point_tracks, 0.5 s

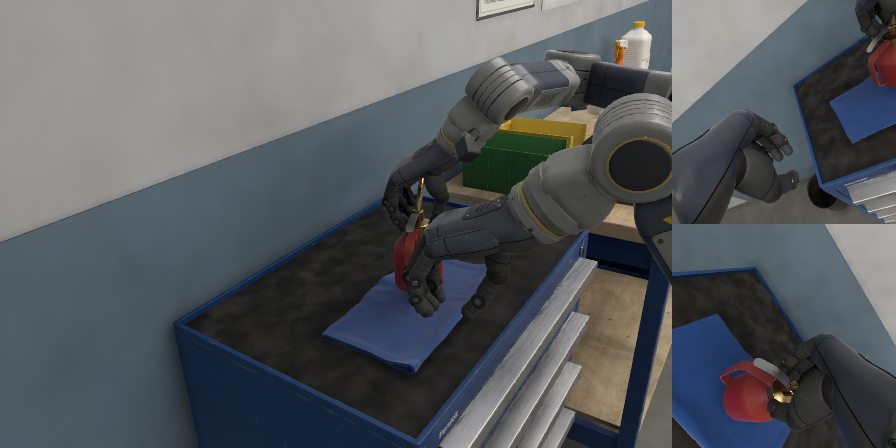R 127 -3 877, 11 84 53, -95 -7 32, 31, tips 15 23 124, 21 68 126, 4 71 126, -12 62 122, -28 64 109. L 122 80 583, -8 87 49, 86 31 -40, 20, tips 15 -29 124, 21 -64 125, 4 -64 125, -13 -65 122, -28 -66 109. Camera 515, -6 -91 -41
0: (413.5, 151.5, 0.814)
1: (432.6, 222.3, 0.869)
2: (400.2, 219.9, 0.885)
3: (0.015, 0.023, 0.124)
4: (0.021, 0.068, 0.126)
5: (0.004, 0.071, 0.126)
6: (-0.012, 0.062, 0.122)
7: (-0.028, 0.064, 0.109)
10: (476.1, 197.4, 0.525)
11: (470.7, 307.0, 0.575)
12: (434.4, 293.1, 0.591)
13: (0.015, -0.029, 0.124)
14: (0.021, -0.064, 0.125)
15: (0.004, -0.064, 0.125)
16: (-0.013, -0.065, 0.122)
17: (-0.028, -0.066, 0.109)

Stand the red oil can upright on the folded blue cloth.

0: (414.0, 156.2, 0.816)
1: (428.3, 226.2, 0.874)
2: (405.4, 224.5, 0.885)
3: (0.017, 0.050, 0.115)
4: (0.020, 0.052, 0.121)
5: (0.004, 0.060, 0.122)
10: (476.3, 196.8, 0.525)
11: (470.9, 306.4, 0.576)
12: (434.5, 292.5, 0.592)
13: (0.015, -0.030, 0.124)
16: (-0.012, -0.064, 0.122)
